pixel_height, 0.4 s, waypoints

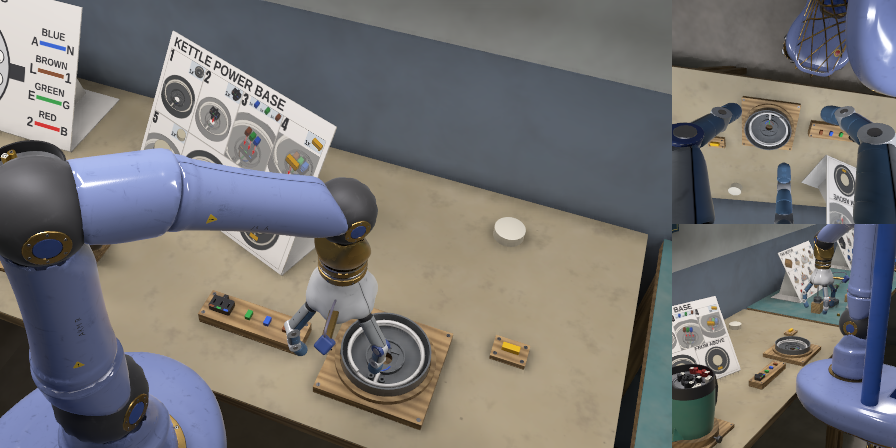R 15 874 582, 0 100 0, -72 0 69, 97, tips 0 -61 147, 47 27 147, -47 27 147. Base. Camera 1117, 1 74 67, 100 -1 0

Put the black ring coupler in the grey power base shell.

R351329223500526500478t500513500i490495500m510495500
